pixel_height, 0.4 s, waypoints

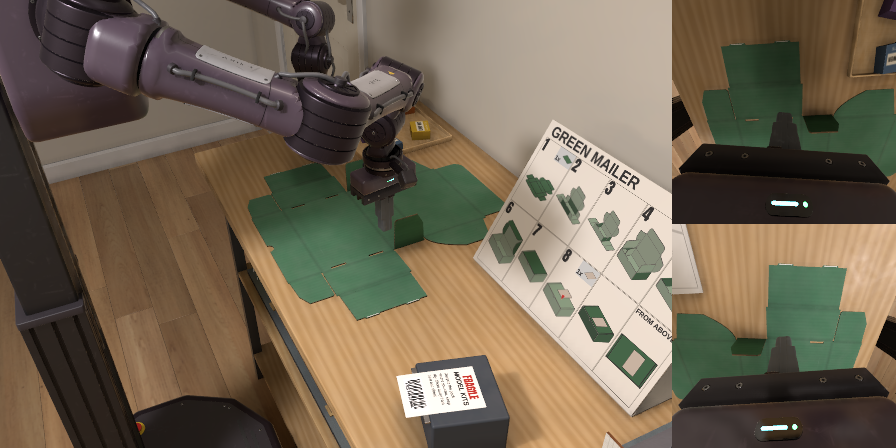R 44 750 1017, 1 100 0, -86 0 -50, 0. L -84 753 1315, 0 100 1, 97 0 25, 0. Base. Camera 860, -4 59 81, 100 6 0

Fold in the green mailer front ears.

R322272084496475499500 L251162082503524502501 B500500500
